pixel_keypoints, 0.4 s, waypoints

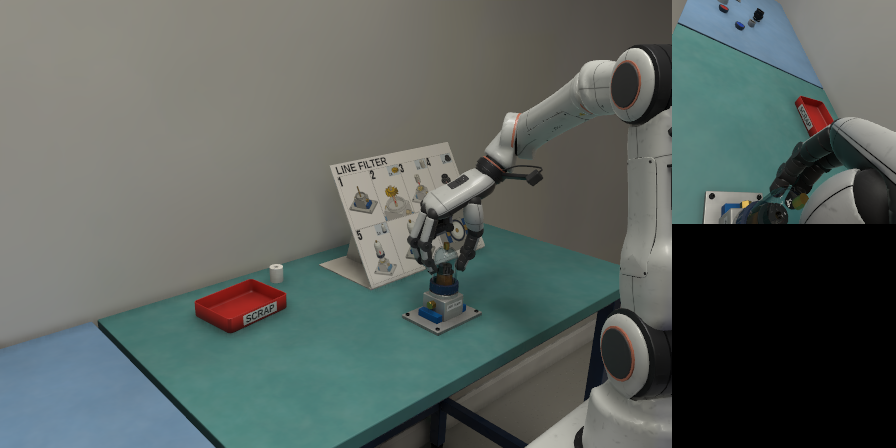R 224 78 1272, -4 94 33, -99 1 -15, 40, tips 21 36 176, 34 98 178, 9 97 178, -14 61 79, -31 60 72. Base. Camera 614, 0 -94 -33

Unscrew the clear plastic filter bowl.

R614472500624556499592555501t500499500i500502500m500501500r499500500l501500501 B500500500
